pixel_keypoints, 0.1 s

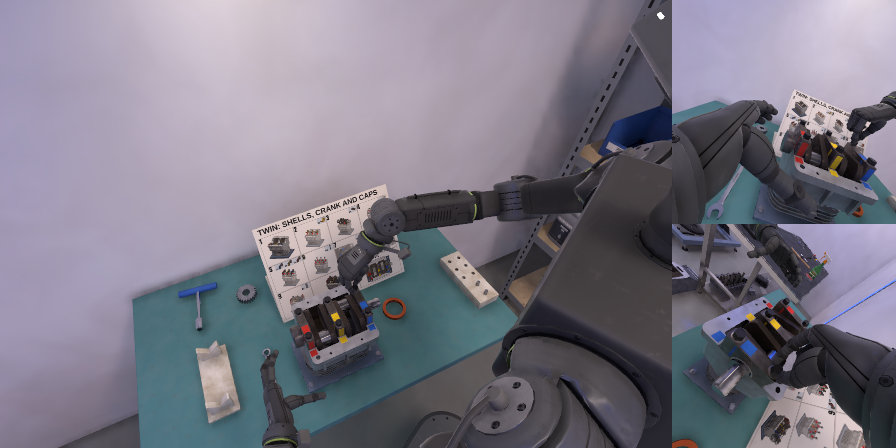R 46 153 894, 4 69 72, -85 40 -34, 0, tips 5 33 105, 21 48 105, 5 38 59, -9 35 52, -18 34 47. L -75 308 750, 52 -33 79, 79 54 -30, 81, tips 12 25 95, 18 -104 95, 3 -104 96, -10 -104 93, -24 -101 75. Base. Camera 976, -4 -70 -72

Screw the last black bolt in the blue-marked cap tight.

R517545501t508506499i496492497m500500499r500500500l500500500 L424784501t501501499i500500500m500499500l500500501 B500500500
